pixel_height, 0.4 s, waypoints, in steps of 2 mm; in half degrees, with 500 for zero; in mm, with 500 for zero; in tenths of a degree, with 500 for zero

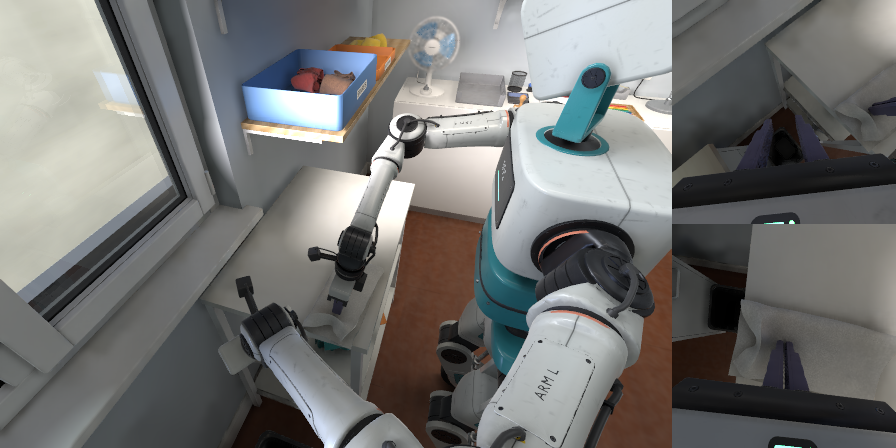R -13 744 509, -16 98 7, 33 -1 95, 4. L -183 630 343, -31 86 39, 79 0 62, 40. Base. Camera 1545, -2 66 75, 100 2 0

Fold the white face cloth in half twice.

R335313400500500500503 L253344458 B500500500
